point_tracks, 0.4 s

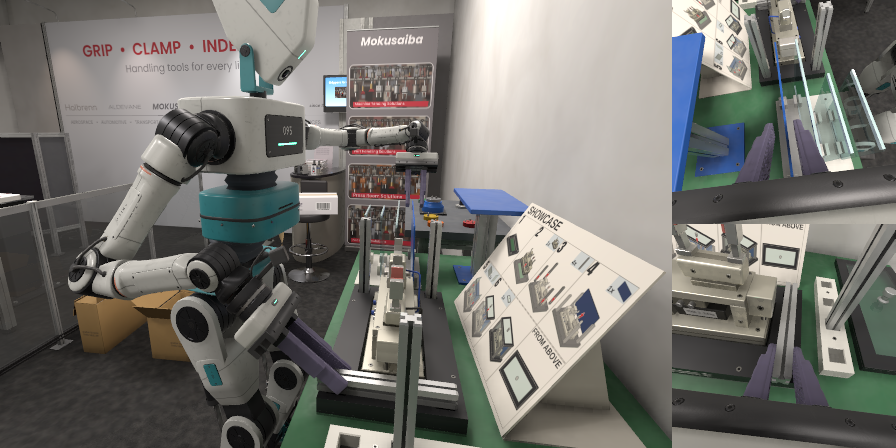R 5 237 562, 75 66 2, -19 25 -95, 24. L 238 -65 1088, -12 92 -38, -98 -5 18, 30. Base. Camera 1223, 0 -97 -25
0: (280.2, 324.7, 0.559)
1: (340.7, 366.0, 0.583)
2: (335.6, 384.5, 0.540)
10: (415.1, 167.3, 1.134)
11: (405.3, 201.0, 1.093)
12: (422.1, 201.7, 1.084)
base: (0.000, 0.000, 0.000)

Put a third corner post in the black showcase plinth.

0: (285.6, 305.4, 0.546)
1: (339.4, 358.3, 0.563)
2: (337.1, 366.3, 0.544)
10: (415.2, 167.2, 1.134)
11: (405.4, 200.9, 1.093)
12: (422.2, 201.7, 1.084)
